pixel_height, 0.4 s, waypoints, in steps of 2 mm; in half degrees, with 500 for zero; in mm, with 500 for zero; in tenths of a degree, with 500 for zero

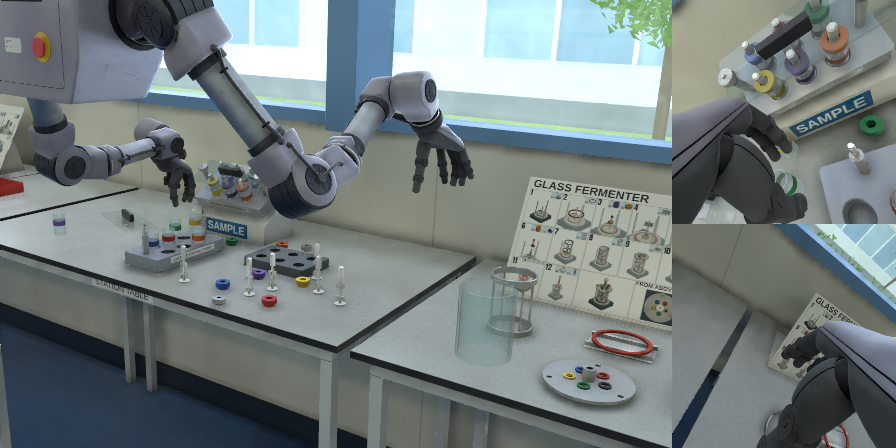R 211 322 1478, 0 100 0, 68 0 74, 96, tips 15 -12 123, 26 105 124, 5 106 125, -16 106 122, -40 102 103. L -416 494 1964, 2 100 -1, -33 -1 -94, 45, tips 15 -17 124, 23 -77 126, 5 -77 125, -11 -40 66, -27 -38 59. Base. Camera 1425, 1 27 96, 100 -3 0

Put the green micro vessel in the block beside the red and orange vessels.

R433182552t500500500i500500500m500500500r500500500l500500500 L174212440501477502501t500499500i500500499m500499500r500500500l500500499 B500500500
